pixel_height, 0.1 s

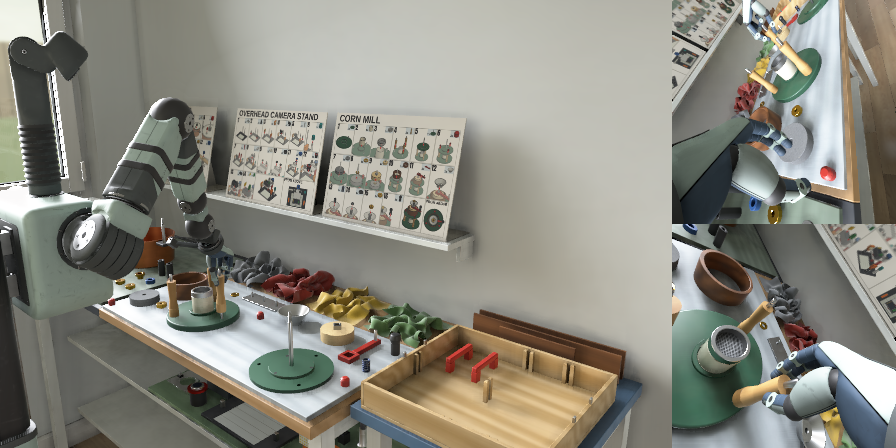R -315 519 1431, 0 100 0, 31 0 95, 15, tips 13 24 104, 20 51 105, 5 53 105, -8 36 47. L -669 550 1575, 1 100 0, -100 1 -4, 40, tips 12 -13 104, 20 -66 105, 5 -66 105, -8 -34 55. Base. Camera 657, 0 25 97, 100 1 0

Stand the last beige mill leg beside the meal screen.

R219280134500500500485t501511497i499493498m500495498r500500500 L108273108500500500501t500500500i500500500m500499500r500500500 B500500500
